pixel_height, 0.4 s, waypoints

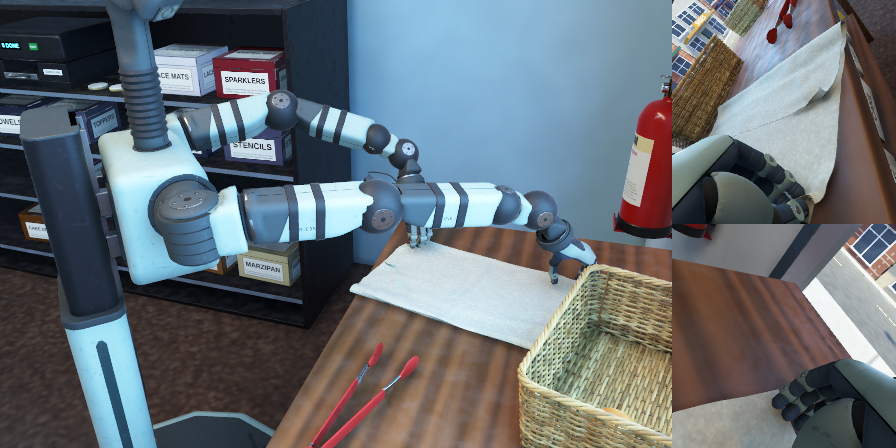R 432 652 999, -2 99 15, 100 2 4, 36, tips 12 15 104, 18 64 105, 3 64 105, -11 64 102. L 151 661 1179, 3 100 -6, -23 6 97, 0, tips 13 -35 103, 18 -47 105, 3 -46 105, -11 -42 102. Camera 673, -2 46 89, 100 4 0

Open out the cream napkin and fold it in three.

R566282010500500500501t500500500i500500500m500500500r500500500 L413241012t501493498i499505499m500501499r500498500
